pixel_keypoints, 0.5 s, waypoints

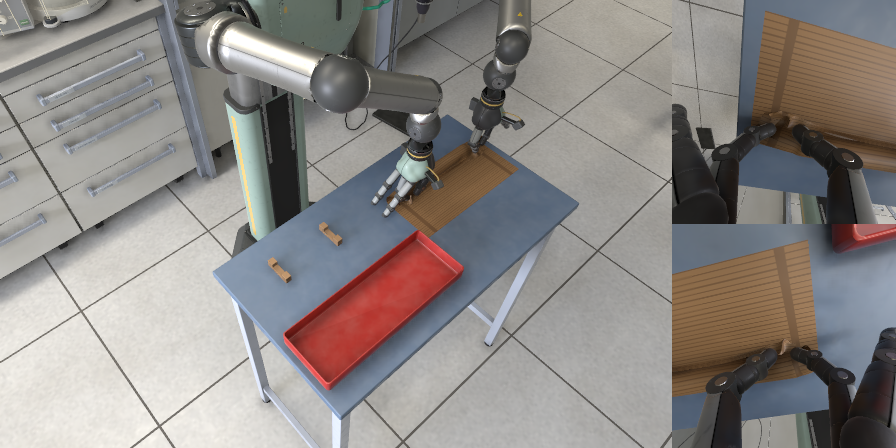R 194 -78 1406, 0 60 80, -83 44 -33, 14, tips 0 -17 144, 23 102 130, 0 15 145, -23 102 129. L 394 -219 1514, 0 60 80, -65 60 -46, 18, tips 0 19 145, 23 -102 130, 0 -17 146, -23 -102 129. Base. Camera 1112, 0 -60 -80

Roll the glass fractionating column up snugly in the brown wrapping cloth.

R583389476584435479570445477t500497501i500501499m500502501r500501500 L655315478641373478649359481t500500500i500500500m500500501r500500500 B500500500
